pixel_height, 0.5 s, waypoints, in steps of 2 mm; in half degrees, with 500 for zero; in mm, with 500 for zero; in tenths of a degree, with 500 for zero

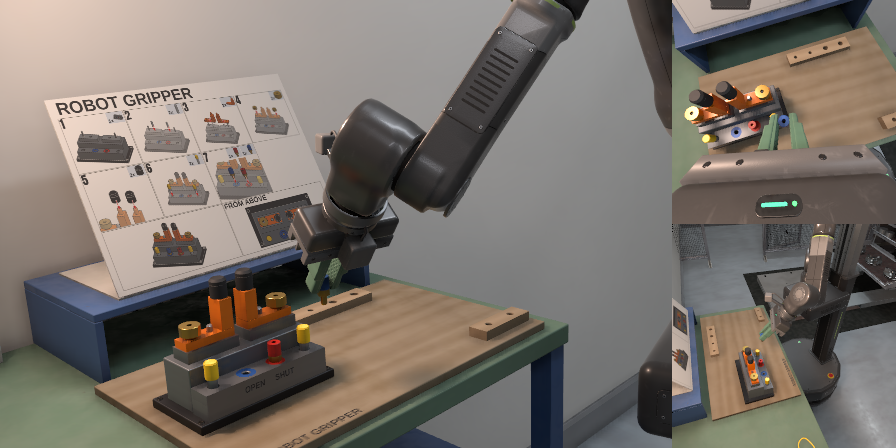R -33 300 918, -30 79 54, 87 -1 49, 15. Base. Camera 1308, -2 25 97, 100 6 0

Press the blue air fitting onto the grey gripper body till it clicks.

R248322489500475500485 B500500500
